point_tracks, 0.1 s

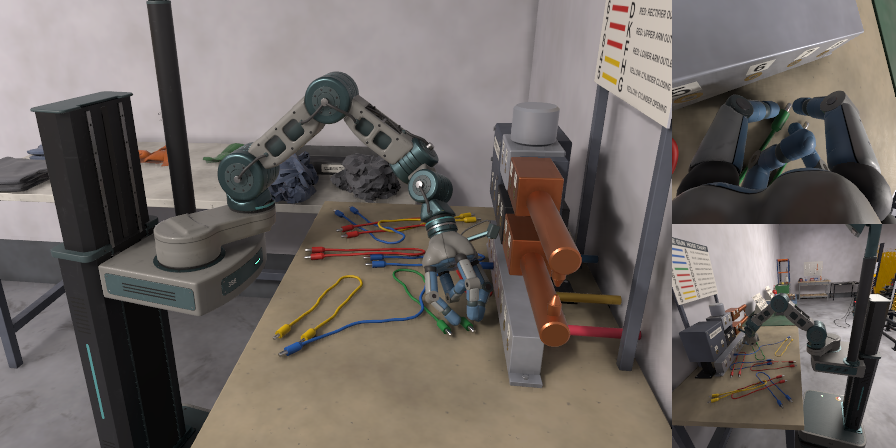R 244 170 1089, 20 93 -32, -96 12 -25, 25, tips 0 -22 158, 29 0 157, 0 22 158, 23 0 98. Base. Camera 601, -2 -93 -38
0: (447.7, 253.1, 1.127)
1: (475.1, 311.4, 1.094)
2: (453.6, 315.2, 1.083)
3: (0.000, -0.022, 0.158)
4: (0.029, 0.000, 0.157)
5: (0.000, 0.022, 0.158)
6: (0.023, 0.000, 0.098)
base: (0.000, 0.000, 0.000)

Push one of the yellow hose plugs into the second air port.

0: (447.3, 257.5, 1.128)
1: (475.1, 315.7, 1.095)
2: (453.5, 319.7, 1.084)
5: (0.000, 0.023, 0.157)
6: (0.023, 0.000, 0.099)
